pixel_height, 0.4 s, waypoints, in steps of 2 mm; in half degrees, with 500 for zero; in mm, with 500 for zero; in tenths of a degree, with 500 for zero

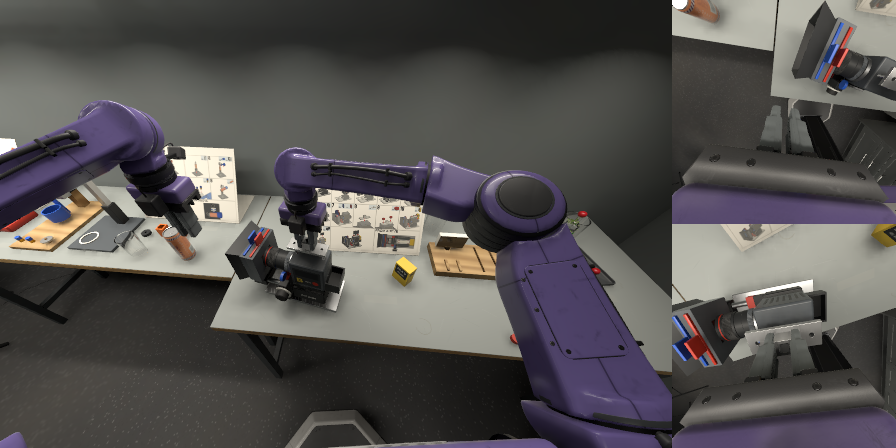R -72 435 366, 0 100 0, 96 0 -28, 22. L -317 352 335, 0 100 0, 99 0 -13, 12. Base. Camera 1537, 0 71 70, 100 0 0

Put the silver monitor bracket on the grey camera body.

R307242549500500500478 L189228593 B500500500
